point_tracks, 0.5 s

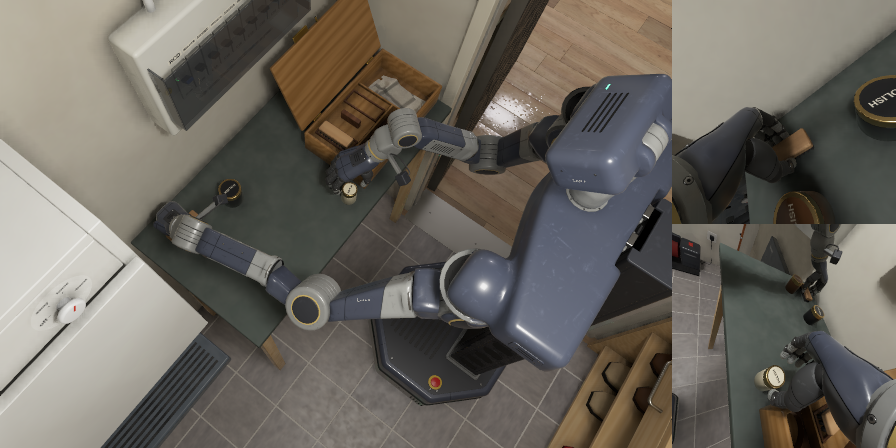R 37 -96 1316, -3 36 93, -97 22 -12, 54, tips 15 14 124, 21 82 126, 4 82 125, -12 82 122, -28 84 109. L -383 3 1322, -2 31 95, 74 64 -19, 29, tips 14 -26 124, 21 -70 125, 4 -70 125, -13 -70 122, -27 -67 110. Base. Camera 2120, 3 -36 -93
0: (352.9, 162.6, 1.204)
1: (363.8, 181.9, 1.320)
2: (335.7, 188.0, 1.311)
3: (0.015, 0.014, 0.124)
4: (0.021, 0.082, 0.126)
5: (0.004, 0.082, 0.125)
6: (-0.012, 0.082, 0.122)
7: (-0.028, 0.084, 0.109)
10: (171.1, 208.2, 1.208)
11: (190.8, 230.2, 1.317)
12: (177.6, 217.9, 1.326)
13: (0.014, -0.026, 0.124)
14: (0.021, -0.070, 0.125)
15: (0.004, -0.070, 0.125)
16: (-0.013, -0.070, 0.122)
17: (-0.027, -0.067, 0.110)
base: (0.000, 0.000, 0.000)

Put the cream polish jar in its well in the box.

0: (351.7, 167.4, 1.224)
1: (362.5, 185.9, 1.341)
2: (334.8, 192.0, 1.332)
3: (0.015, 0.012, 0.124)
4: (0.021, 0.081, 0.126)
5: (0.004, 0.081, 0.125)
10: (171.2, 208.2, 1.208)
11: (188.9, 228.3, 1.318)
12: (179.7, 219.7, 1.325)
13: (0.013, -0.046, 0.118)
14: (0.021, -0.059, 0.122)
15: (0.004, -0.064, 0.123)
16: (-0.012, -0.066, 0.121)
17: (-0.027, -0.067, 0.109)
